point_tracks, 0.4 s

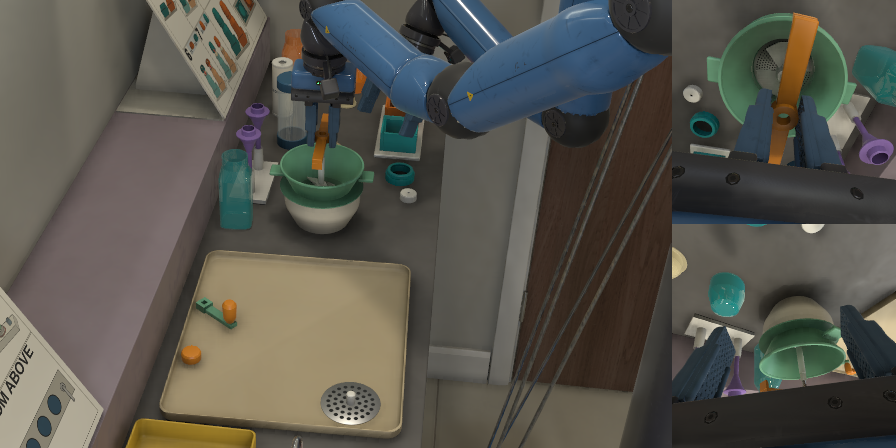R 85 -178 1802, -36 89 28, 64 45 -62, 94. L -21 -138 1707, -3 82 58, -100 -8 6, 23. Base. Camera 1034, 3 -82 -58
0: (413.1, 48.5, 1.768)
1: (363.5, 102.9, 1.837)
2: (409.2, 129.7, 1.766)
10: (323.3, 67.2, 1.638)
11: (307.9, 134.7, 1.709)
12: (335.0, 136.7, 1.706)
base: (0.000, 0.000, 0.000)

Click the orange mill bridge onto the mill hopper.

0: (413.1, 48.5, 1.768)
1: (363.5, 102.9, 1.837)
2: (409.1, 129.7, 1.766)
10: (323.0, 69.2, 1.640)
11: (314.9, 137.1, 1.710)
12: (327.5, 138.0, 1.708)
